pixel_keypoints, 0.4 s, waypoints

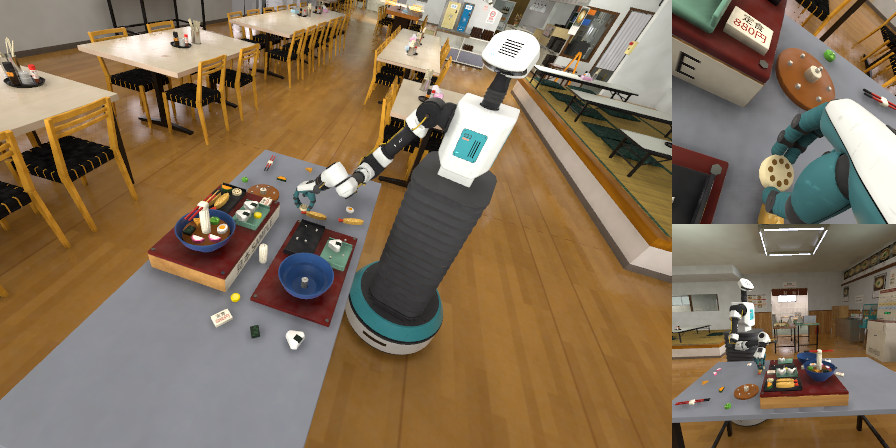R -132 -74 1276, -18 75 64, -87 -42 25, 29, tips 15 24 124, 23 67 125, 7 68 125, -10 43 55, -22 42 50. Base. Camera 1602, 17 -75 -64

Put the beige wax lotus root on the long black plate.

R481448446481488452474483449t501516496i499491497m500492498r500499500l501500500 B500500500
